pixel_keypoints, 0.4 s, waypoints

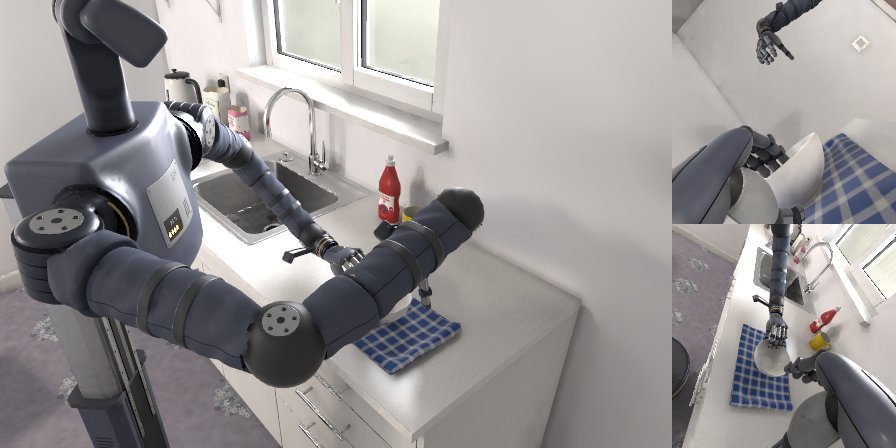R 137 100 916, 3 85 52, -24 -50 83, 96, tips 15 -13 123, 21 105 125, 4 106 126, -13 107 122, -28 104 102. L 58 165 1310, 52 84 -15, -36 37 86, 46, tips 15 -15 124, 21 -77 125, 4 -75 126, -13 -77 122, -28 -85 109. Camera 1789, -3 -85 -52

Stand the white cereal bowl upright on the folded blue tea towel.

R580496501589613500565555500t499500501i500501500m500499500l500500500 L498536501516602503527590498t500502500i500497500m500496500r500497500l500502500
